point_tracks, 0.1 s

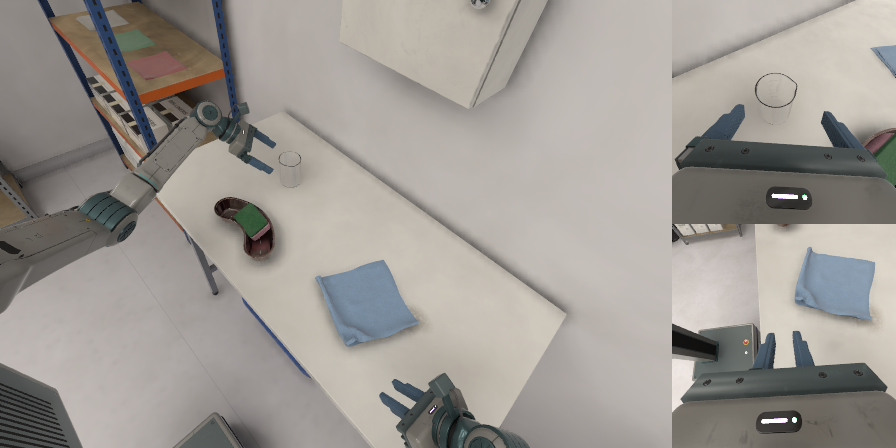R 105 311 620, -52 1 85, 75 -47 47, 24. L -202 -206 1029, 73 41 55, 4 78 -63, 110. Camera 793, 8 -63 -77
0: (444.1, 424.4, 0.518)
1: (383.8, 400.7, 0.610)
2: (399.8, 383.8, 0.630)
10: (233.8, 133.8, 0.962)
11: (267.2, 169.9, 0.988)
12: (270.6, 142.2, 1.070)

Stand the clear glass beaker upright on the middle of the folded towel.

0: (444.1, 424.5, 0.518)
1: (383.8, 400.7, 0.610)
2: (399.8, 383.9, 0.630)
10: (233.3, 134.6, 0.977)
11: (267.0, 169.5, 1.004)
12: (269.1, 142.2, 1.086)
